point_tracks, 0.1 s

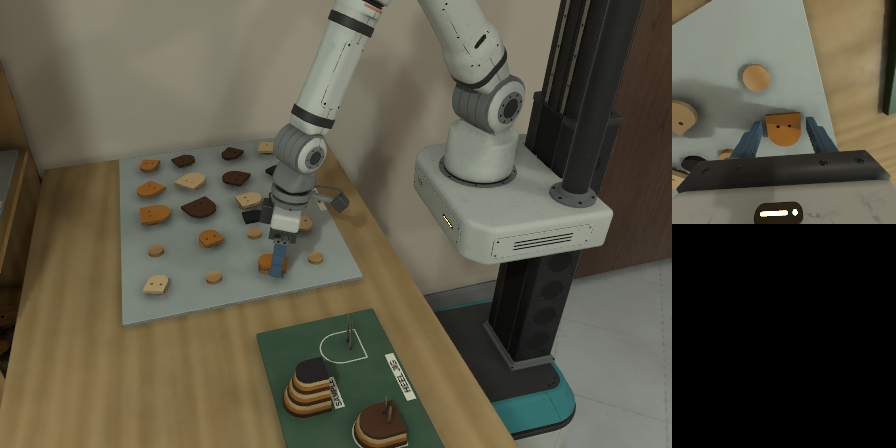R -106 64 1085, -21 84 49, -2 50 -87, 62. Base. Camera 709, 0 -81 -58
0: (288.5, 201.5, 1.026)
1: (279.5, 246.0, 1.121)
2: (274.6, 270.9, 1.050)
base: (0.000, 0.000, 0.000)

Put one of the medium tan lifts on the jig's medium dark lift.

0: (288.3, 201.3, 1.027)
1: (278.6, 249.5, 1.111)
2: (275.3, 266.5, 1.062)
